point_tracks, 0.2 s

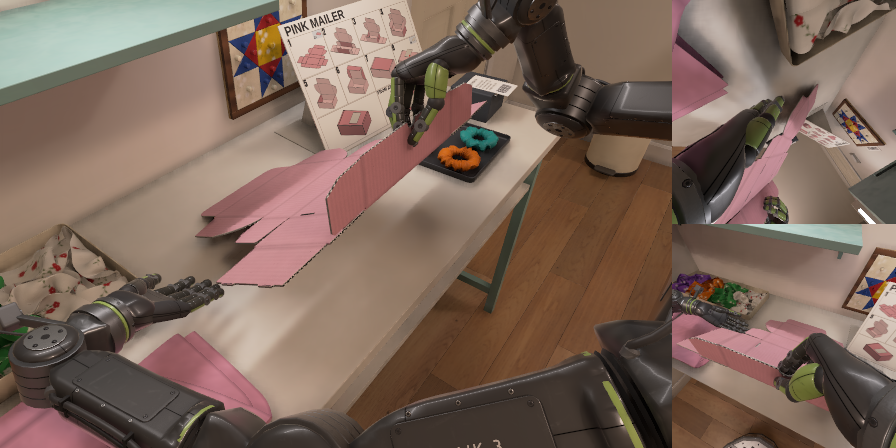R 98 -121 664, -19 97 18, -83 -26 50, 0, tips 16 38 124, 21 51 125, 4 51 125, -13 50 122, -27 49 109. L -218 24 665, 34 -85 41, -15 -48 -86, 29, tips 55 -104 74, 27 -143 97, 4 -153 102, -17 -145 97, -39 -121 88. Base. Camera 596, 0 -77 -64
0: (426.1, 43.3, 0.642)
1: (413.2, 135.4, 0.659)
2: (400.0, 132.9, 0.669)
3: (0.016, 0.038, 0.124)
4: (0.021, 0.051, 0.125)
5: (0.004, 0.051, 0.125)
6: (-0.013, 0.050, 0.122)
7: (-0.027, 0.049, 0.109)
10: (130.6, 322.2, 0.615)
11: (167.6, 232.1, 0.644)
12: (183.2, 248.3, 0.686)
13: (0.055, -0.104, 0.074)
14: (0.027, -0.143, 0.097)
15: (0.004, -0.153, 0.102)
16: (-0.017, -0.145, 0.097)
17: (-0.039, -0.121, 0.088)
base: (0.000, 0.000, 0.000)

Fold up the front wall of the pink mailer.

0: (439.5, 37.3, 0.628)
1: (423.2, 131.3, 0.646)
2: (409.5, 128.4, 0.656)
3: (0.017, 0.056, 0.116)
4: (0.020, 0.040, 0.121)
5: (0.004, 0.047, 0.123)
6: (-0.012, 0.049, 0.121)
7: (-0.027, 0.049, 0.110)
10: (146.4, 320.2, 0.639)
11: (179.8, 232.6, 0.663)
12: (196.1, 247.9, 0.706)
13: (0.056, -0.103, 0.075)
14: (0.027, -0.144, 0.097)
15: (0.004, -0.154, 0.102)
17: (-0.040, -0.123, 0.085)
